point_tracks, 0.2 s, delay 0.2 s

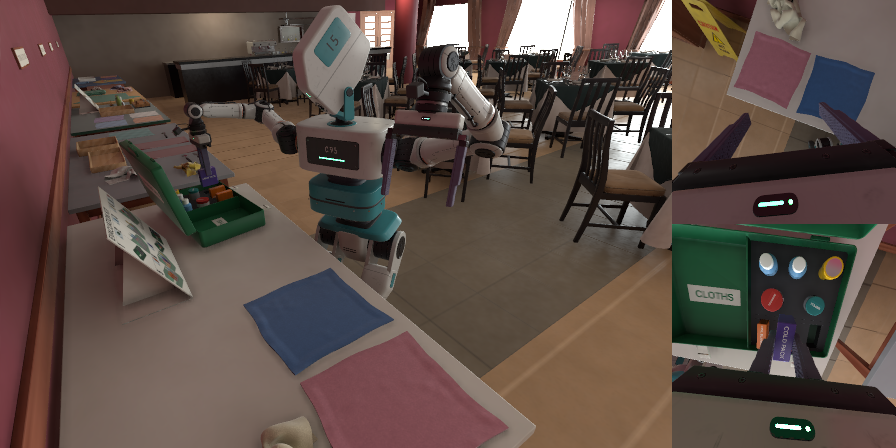R -565 -229 1575, 5 88 47, -61 -35 71, 30. L 169 -61 754, -11 97 22, -87 -20 44, 128. Base. Camera 1500, -3 -88 -48
0: (199.7, 143.5, 1.519)
1: (207.9, 171.9, 1.557)
2: (203.9, 169.2, 1.593)
10: (425.3, 135.1, 0.728)
11: (382.6, 188.1, 0.787)
12: (451.6, 199.9, 0.722)
base: (0.000, 0.000, 0.000)

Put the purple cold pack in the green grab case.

0: (199.9, 142.7, 1.594)
1: (207.4, 169.7, 1.635)
2: (203.6, 167.3, 1.666)
10: (425.3, 135.3, 0.728)
11: (382.7, 188.3, 0.787)
12: (451.6, 200.1, 0.722)
